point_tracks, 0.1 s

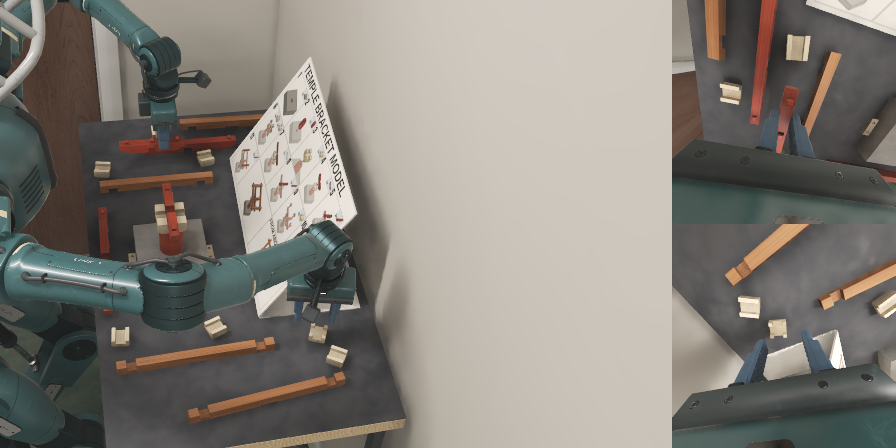R -36 158 1608, -12 60 79, -99 -7 -9, 48. L -350 -171 1869, -11 68 73, 23 73 -64, 15. Base. Camera 2200, 11 -68 -73
0: (321.6, 275.1, 1.514)
1: (333.9, 314.6, 1.612)
2: (294.9, 312.2, 1.605)
10: (160.7, 92.4, 1.781)
11: (163.2, 144.4, 1.857)
12: (161.4, 132.8, 1.880)
base: (0.000, 0.000, 0.000)

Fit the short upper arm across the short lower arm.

0: (325.2, 276.7, 1.523)
1: (338.3, 316.9, 1.619)
2: (299.7, 311.4, 1.618)
10: (160.7, 92.0, 1.781)
11: (163.0, 143.0, 1.859)
12: (161.5, 133.5, 1.877)
